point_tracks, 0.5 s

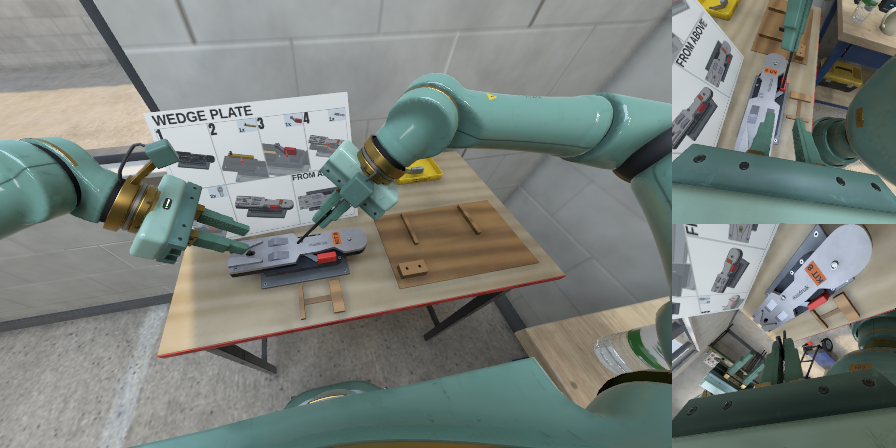R -22 -10 384, -62 56 55, 75 64 19, 4. L -157 23 364, 69 33 64, 19 77 -61, 26. Base. Head -10 52. Camera 480, 0 -62 -79
0: (371.7, 168.3, 0.318)
1: (316.5, 212.3, 0.381)
2: (327.2, 221.4, 0.386)
10: (147.8, 209.7, 0.288)
11: (237.2, 249.2, 0.350)
12: (239.4, 226.1, 0.378)
base: (0.000, 0.000, 0.000)
head: (-0.174, 0.907)

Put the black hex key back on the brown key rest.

0: (384.8, 171.5, 0.321)
1: (323.5, 215.4, 0.372)
2: (332.0, 219.5, 0.385)
10: (228.4, 199.2, 0.300)
11: (301.0, 239.0, 0.362)
12: (298.4, 217.3, 0.391)
head: (-0.172, 0.904)
